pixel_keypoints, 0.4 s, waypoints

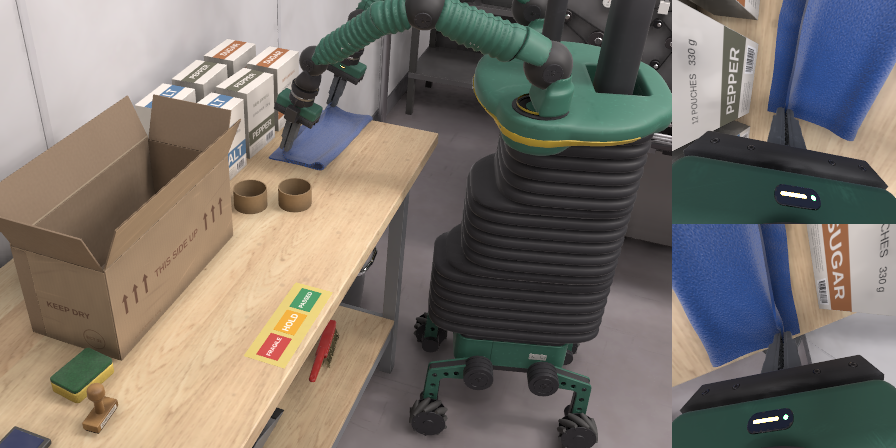R -10 -358 2270, -29 71 64, -86 -49 15, 4. L -130 -209 2048, -30 71 64, 86 49 -14, 3. Base. Camera 1038, 2 -82 -57

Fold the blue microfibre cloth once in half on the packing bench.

R503270506492323506488320506 L457333506447388506443384506
